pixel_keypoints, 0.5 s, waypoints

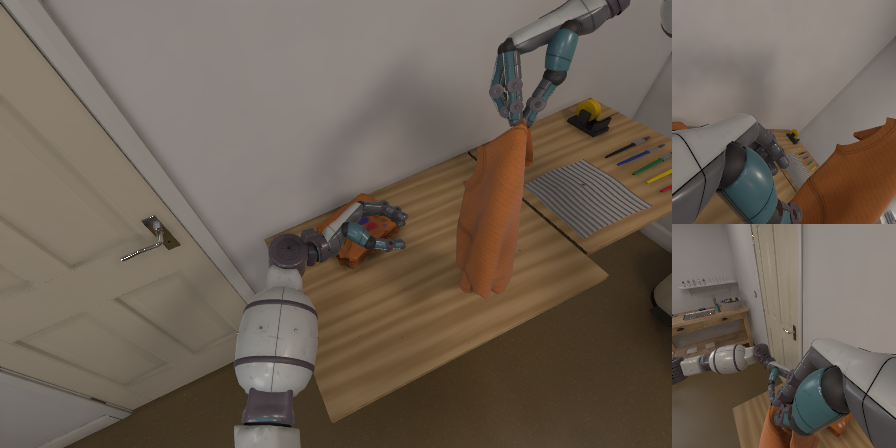R 290 -173 537, -8 94 32, -92 -19 34, 0, tips 19 48 154, 31 63 155, 6 61 153. L 138 14 762, 98 20 0, -16 78 -61, 50, tips 21 -23 153, 30 -93 155, 6 -94 154. Base. Camera 1734, -16 -62 -77

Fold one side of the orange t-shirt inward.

R686212503689338494675340488t507540481i497473487m501491496 L513487533562521523566489515t500500500i500500500 B500500500
